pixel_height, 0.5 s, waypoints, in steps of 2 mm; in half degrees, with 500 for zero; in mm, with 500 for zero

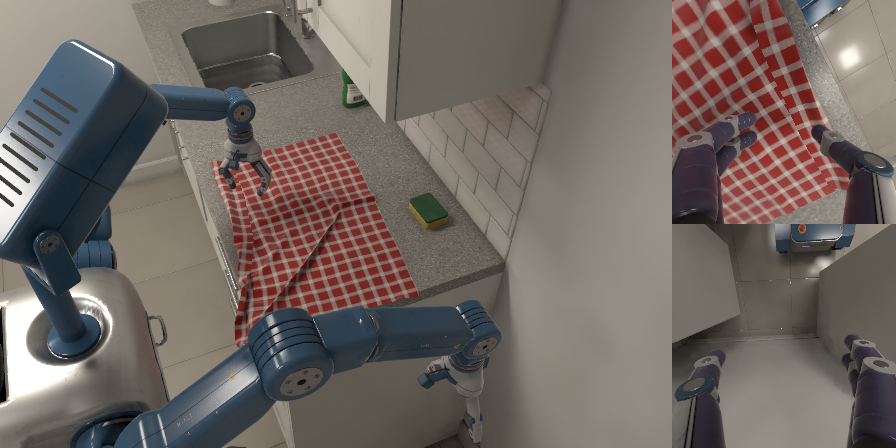R 202 1081 581, 0 100 0, -38 0 93, 126, tips 0 -75 146, 12 74 147, -12 74 147. L -246 1102 1201, -1 100 -8, -98 1 22, 60, tips 0 39 145, 12 -38 147, -12 -38 146. Camera 2095, -1 72 69, 100 2 0

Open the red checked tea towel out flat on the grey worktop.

R454401507500500500500 L220152482508556462501t500501500i500500500m500500500
